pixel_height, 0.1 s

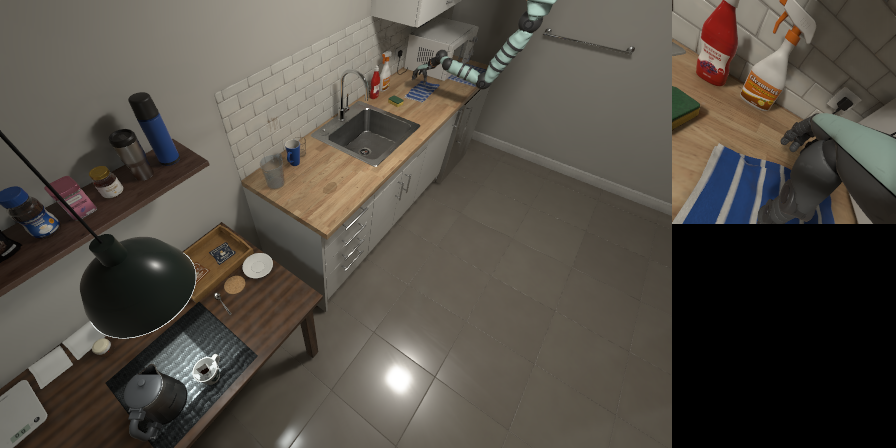R 585 1134 2281, -4 100 3, -66 -4 75, 83, tips 15 -2 125, 25 97 125, 5 96 125, -15 97 122, -38 93 108. Base. Camera 1397, -1 77 64, 100 1 0

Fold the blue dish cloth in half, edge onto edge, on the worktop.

R417081253500518499495t500503501i500498500m500499500r500498500l500500500 B500500500
